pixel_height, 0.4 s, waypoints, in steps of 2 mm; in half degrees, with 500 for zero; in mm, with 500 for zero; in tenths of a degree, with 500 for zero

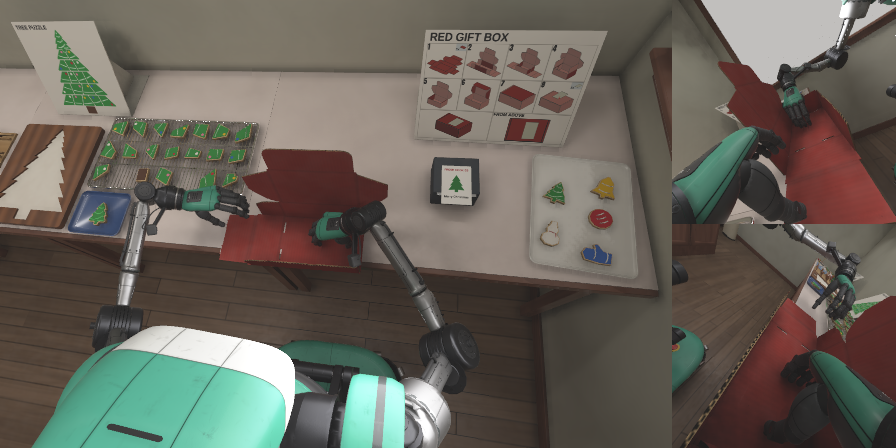R -124 947 330, 0 100 1, -98 0 18, 64, tips 15 6 125, 21 86 125, 4 85 125, -13 87 122, -26 85 110. L -400 895 396, 46 88 -11, -89 45 -10, 80, tips 15 1 124, 21 -95 125, 4 -94 125, -12 -95 122, -28 -96 107. Base. Camera 1764, -11 92 38, 99 12 0

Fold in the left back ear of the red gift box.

R333244402499500501499t499502500i500501500m500502500l499503499 L233214435498498497486t500491500i500509500m500509500r500507500l500507502 B500500500
